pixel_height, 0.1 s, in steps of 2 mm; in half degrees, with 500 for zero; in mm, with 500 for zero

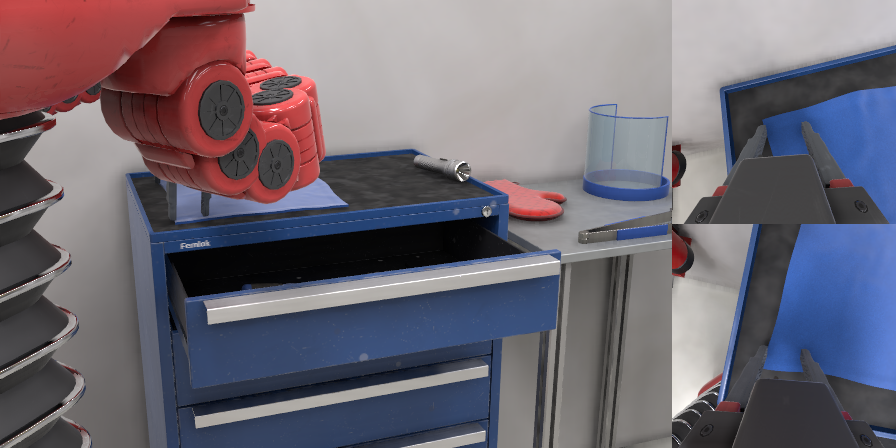R -271 422 1451, -12 96 25, 90 0 43, 48. L -347 420 1708, -9 84 53, 99 0 16, 51. Camera 1399, 0 30 96, 100 1 0

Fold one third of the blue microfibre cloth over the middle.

R188213486500500500499 L172176488501500500496
